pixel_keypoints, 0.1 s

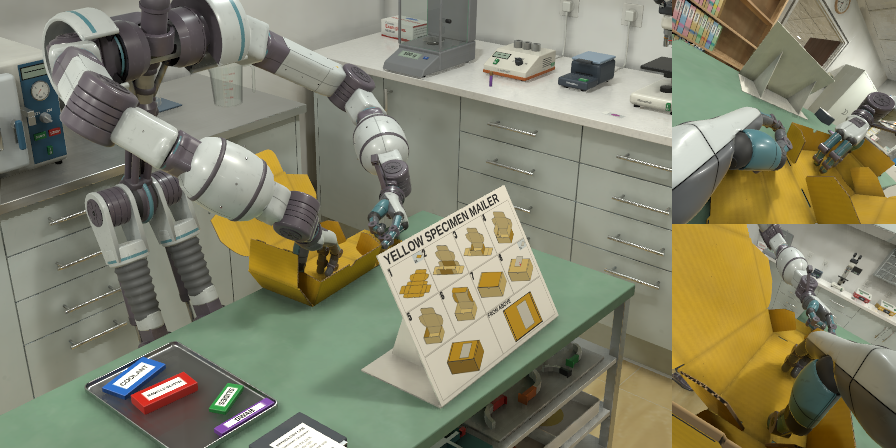R -54 121 2111, -10 85 52, 56 -38 73, 73, tips 22 12 153, 30 105 155, 7 105 153. L 71 39 2255, -69 61 -38, -65 -29 70, 0, tips 45 -96 118, 40 -137 149, 7 -50 80. Base. Camera 1905, -2 -91 -42

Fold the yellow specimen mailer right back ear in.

R480516501462597500487569502t500500500i500499500m499500501 L560479500519517507538529492t494574539i494486490m500474547 B500500500
